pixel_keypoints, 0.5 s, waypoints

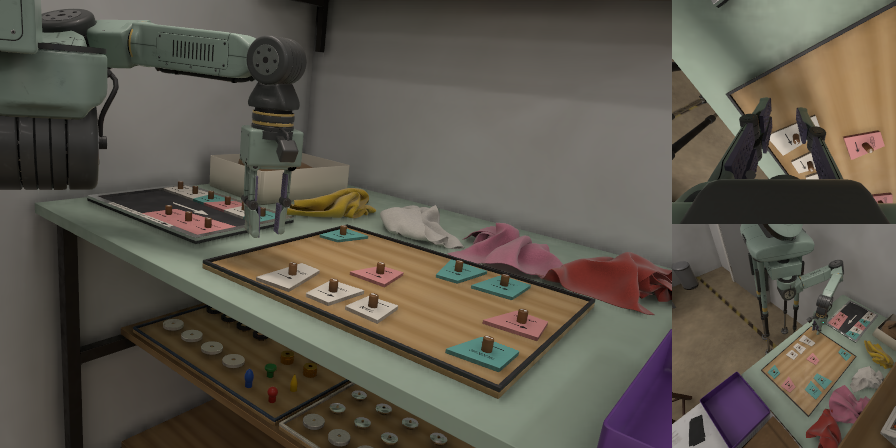R -110 -3 891, -10 96 27, 91 -3 42, 32. Base. Camera 319, 9 -96 -26

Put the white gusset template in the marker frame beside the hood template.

R495418399471542401504539403 B500500500
